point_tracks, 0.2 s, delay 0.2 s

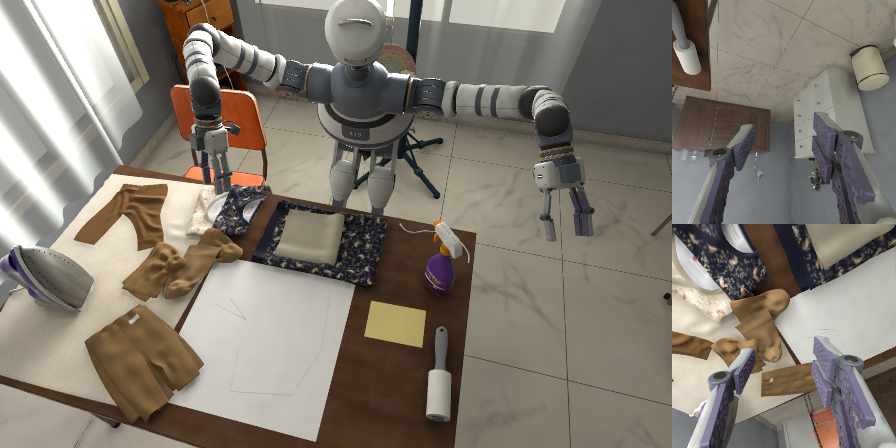R -314 -108 1130, -5 86 51, 74 37 -56, 60. L 483 14 914, 15 99 4, 99 -16 7, 60. Camera 1064, -3 -62 -78
0: (209.1, 136.5, 1.069)
1: (204.9, 176.3, 1.153)
2: (222.9, 186.2, 1.107)
10: (558.4, 172.7, 0.909)
11: (584.2, 226.6, 0.916)
12: (548.0, 232.6, 0.911)

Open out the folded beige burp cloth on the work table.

0: (208.8, 136.8, 1.075)
1: (207.8, 177.3, 1.153)
2: (219.9, 184.5, 1.121)
10: (543.1, 165.0, 0.921)
11: (560.7, 220.0, 0.929)
12: (534.6, 223.0, 0.929)
